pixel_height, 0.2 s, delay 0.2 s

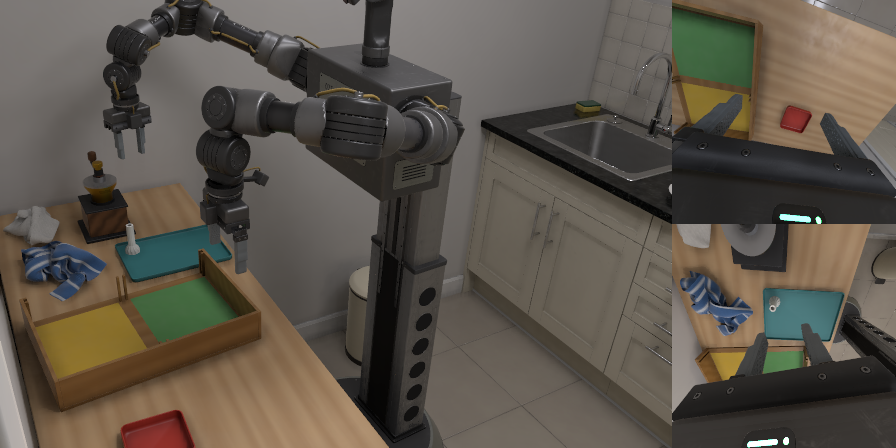R -510 716 1632, 0 100 -1, 70 0 71, 48. L -179 684 1096, 0 100 0, 53 0 -85, 110. Base. Camera 1010, 2 49 87, 100 -5 0

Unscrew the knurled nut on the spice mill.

R116150280500610500500 L227251326 B500500500
